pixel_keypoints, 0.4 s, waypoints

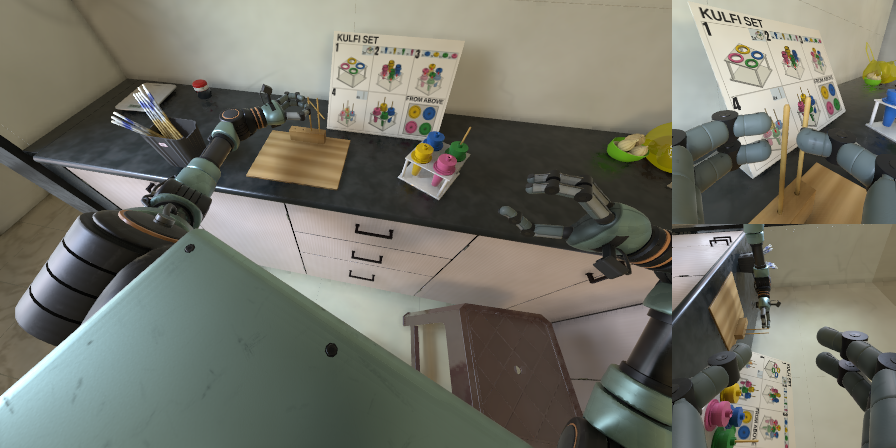R 312 -40 374, -85 -44 29, 0 -55 -84, 52, tips 0 -35 146, 12 34 147, -12 34 147. L -93 -389 724, 87 -41 26, 49 73 -47, 18, tips 0 18 130, 12 -17 131, -12 -17 130. Base. Head 32 57. Camera 544, 0 -54 -84

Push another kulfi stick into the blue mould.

R771511500670483505702438494t500500500i500500500m500500500 L440333505476321508473314502t500500500i500501500m500500500 B500500500
